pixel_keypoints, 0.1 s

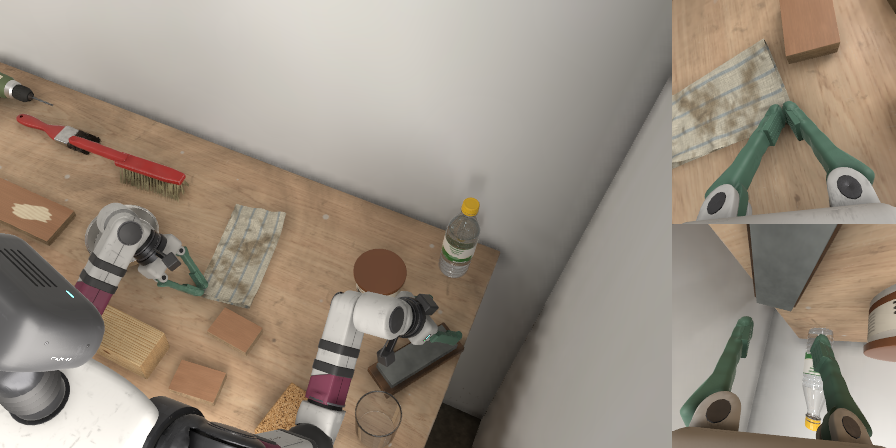R 189 176 1265, 56 14 82, -53 -70 48, 73. L -275 126 1372, 60 61 52, -41 79 -45, 0. Camera 1213, 2 -58 -81

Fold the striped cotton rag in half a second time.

R570638500 L318540500361596501364588499
